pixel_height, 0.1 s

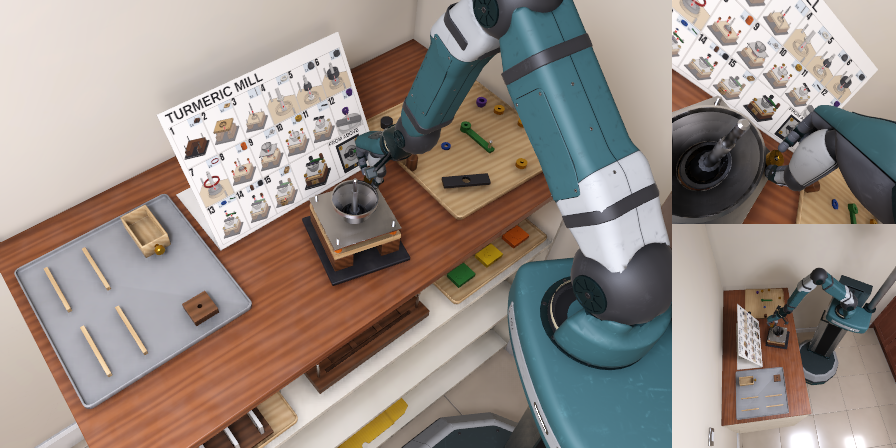R 60 919 848, 0 100 0, -49 0 87, 14, tips 16 26 124, 15 67 126, 6 44 69. Base. Camera 1029, -1 78 62, 100 1 0

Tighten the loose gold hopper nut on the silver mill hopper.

R369175110500500500498t486503500i513497500m500500499 B500500500
